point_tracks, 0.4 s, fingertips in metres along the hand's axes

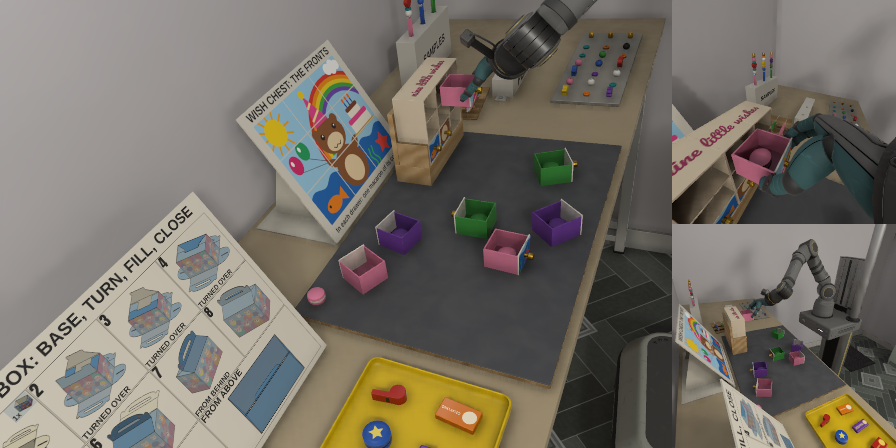R 245 -249 1075, -41 50 76, 44 -62 64, 48, tips 13 8 104, 18 68 105, 4 68 105. Base. Camera 677, -19 -77 -61
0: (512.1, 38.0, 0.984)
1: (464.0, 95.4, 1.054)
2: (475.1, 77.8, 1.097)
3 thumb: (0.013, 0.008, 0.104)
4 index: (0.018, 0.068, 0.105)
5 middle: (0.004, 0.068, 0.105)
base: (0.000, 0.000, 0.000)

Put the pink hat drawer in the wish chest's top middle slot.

0: (509.3, 38.6, 0.987)
1: (462.3, 93.7, 1.061)
2: (471.0, 80.2, 1.095)
3 thumb: (0.014, 0.018, 0.104)
4 index: (0.018, 0.062, 0.105)
5 middle: (0.004, 0.064, 0.104)
